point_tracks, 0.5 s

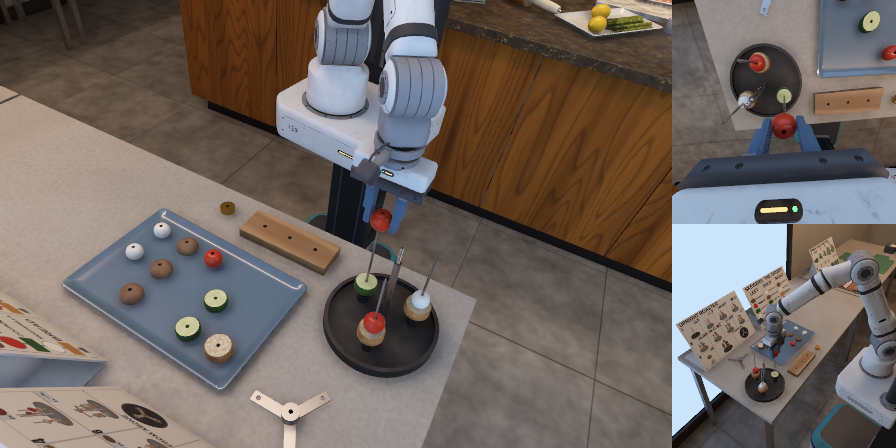R 72 -8 724, -10 71 70, -87 -40 28, 34. Base. Camera 708, 10 -71 -70
0: (395.5, 155.5, 0.640)
1: (396.7, 224.7, 0.716)
2: (365.4, 211.0, 0.731)
base: (0.000, 0.000, 0.000)

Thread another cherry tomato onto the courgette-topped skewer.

0: (394.2, 157.8, 0.643)
1: (394.5, 226.0, 0.719)
2: (365.3, 213.2, 0.733)
